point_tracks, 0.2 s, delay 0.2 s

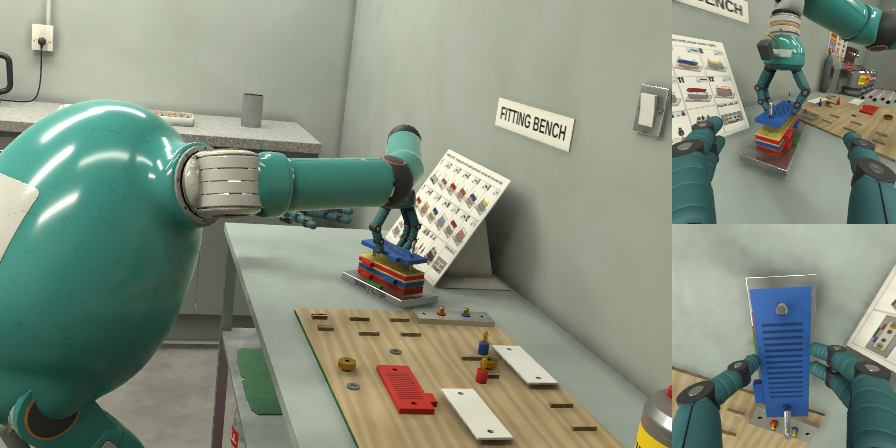R 125 47 1858, -10 97 24, 79 -7 61, 52, tips 0 -35 145, 12 35 146, -12 35 146. L -16 -10 1932, 83 30 -48, -54 15 -83, 126, tips 0 75 145, 12 -74 147, -12 -74 147. Base. Camera 583, 11 -97 -24
0: (397.3, 191.6, 1.830)
1: (378.8, 245.6, 1.836)
2: (403.1, 242.8, 1.880)
3: (0.000, -0.035, 0.145)
4: (0.012, 0.035, 0.146)
5: (-0.012, 0.035, 0.146)
10: (286.7, 203.9, 1.989)
11: (310.4, 223.6, 1.871)
12: (344.7, 214.4, 1.992)
13: (0.000, 0.075, 0.145)
14: (0.012, -0.074, 0.147)
15: (-0.012, -0.074, 0.147)
base: (0.000, 0.000, 0.000)

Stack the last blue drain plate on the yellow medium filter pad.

0: (397.1, 195.7, 1.832)
1: (381.3, 249.3, 1.843)
2: (400.5, 247.1, 1.878)
3: (0.000, -0.028, 0.145)
4: (0.012, 0.031, 0.146)
5: (-0.012, 0.030, 0.146)
10: (286.6, 203.9, 1.989)
11: (310.4, 223.6, 1.871)
12: (344.6, 214.4, 1.992)
